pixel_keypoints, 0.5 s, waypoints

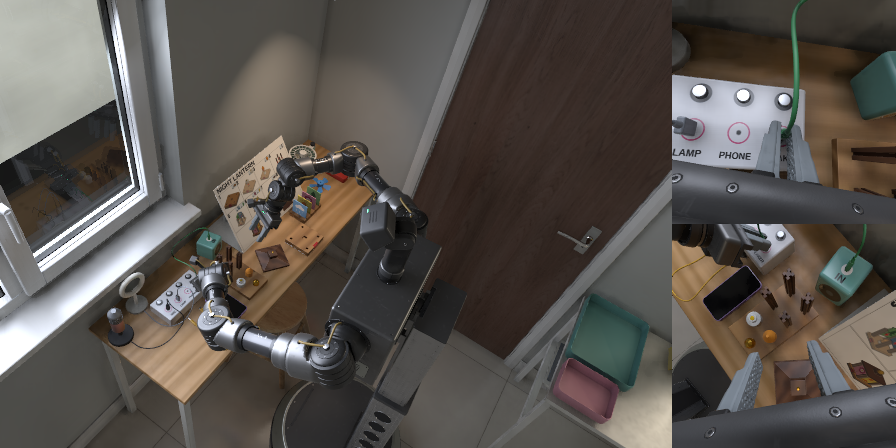R -292 33 1950, -50 71 50, -52 -71 48, 50. L -507 203 1947, -58 16 80, 64 -52 57, 9. Base. Camera 1744, 15 -64 -76

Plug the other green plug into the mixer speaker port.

R434477500424522500416502500 L374578503363581501359585504 B500500500
